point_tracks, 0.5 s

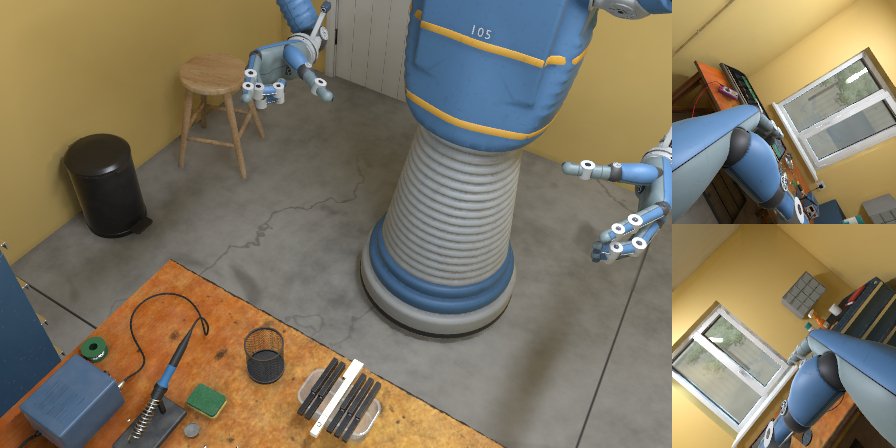R -111 -287 1368, 29 74 -61, -94 9 -34, 110, tips 27 -18 196, 27 167 197, 10 70 123, -18 65 107. L 502 -41 1217, -99 10 -11, -14 -80 59, 154, tips 26 17 196, 37 -167 199, 7 -168 200, -22 -169 194. Camera 1190, 4 -68 -73
0: (272.9, 62.9, 1.442)
1: (313.0, 93.6, 1.390)
2: (256.5, 94.5, 1.346)
3: (0.027, -0.018, 0.196)
4: (0.027, 0.167, 0.197)
5: (0.010, 0.070, 0.123)
6: (-0.018, 0.065, 0.107)
10: (645.6, 196.4, 1.230)
11: (572.6, 169.4, 1.268)
12: (606.6, 237.6, 1.166)
13: (0.026, 0.017, 0.196)
14: (0.037, -0.167, 0.199)
15: (0.007, -0.168, 0.200)
16: (-0.022, -0.169, 0.194)

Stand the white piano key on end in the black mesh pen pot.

0: (279.8, 79.9, 1.411)
1: (316.3, 116.6, 1.370)
2: (272.9, 114.3, 1.321)
3: (0.027, -0.003, 0.198)
4: (0.027, 0.143, 0.200)
5: (0.010, 0.070, 0.120)
10: (645.5, 196.2, 1.230)
11: (572.6, 169.2, 1.268)
12: (606.6, 237.3, 1.166)
